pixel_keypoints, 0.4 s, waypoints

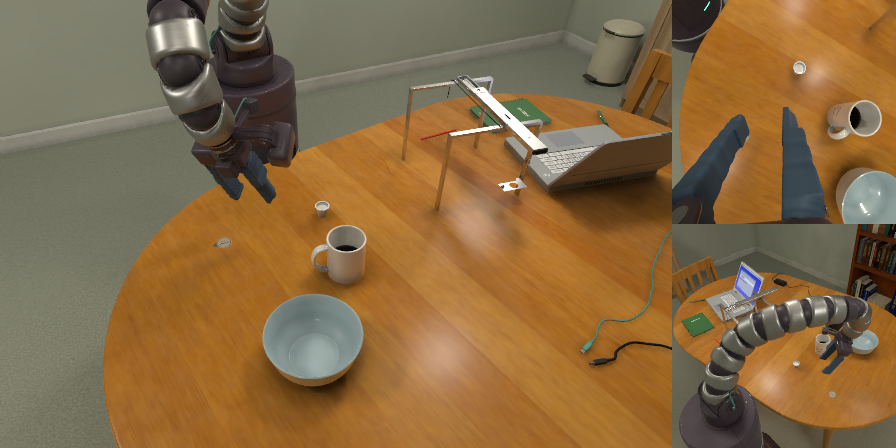R -146 -64 1016, 28 45 85, 93 9 -35, 62. Camera 786, 0 -74 -68

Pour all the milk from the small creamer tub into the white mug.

R419420537436451538464464525
